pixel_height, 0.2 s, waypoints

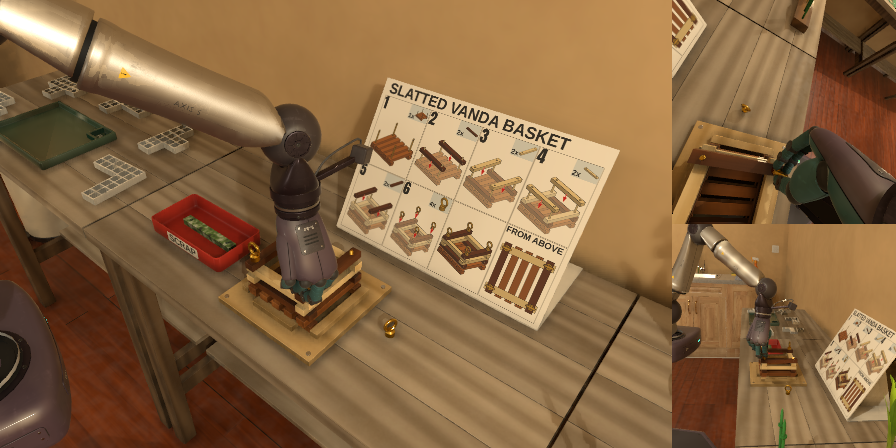R -49 558 588, -25 89 37, 42 45 -79, 4, tips 15 37 124, 24 55 126, 5 57 125, -10 42 56, -22 41 51. Base. Camera 672, 0 61 79, 100 1 0

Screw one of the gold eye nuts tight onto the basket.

R304279114500573501496t503517494i498492496m500492496r500499501l501499501 B500500500
